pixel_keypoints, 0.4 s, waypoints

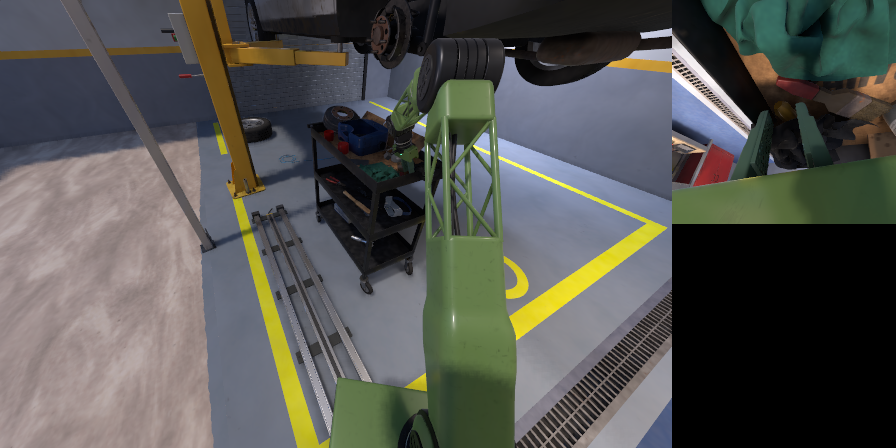R 341 -240 1046, 36 67 65, -40 -52 75, 31. Base. Head 8 42. Camera 1343, 0 -74 -67

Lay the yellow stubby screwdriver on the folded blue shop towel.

R567390506 B500500500 E501500
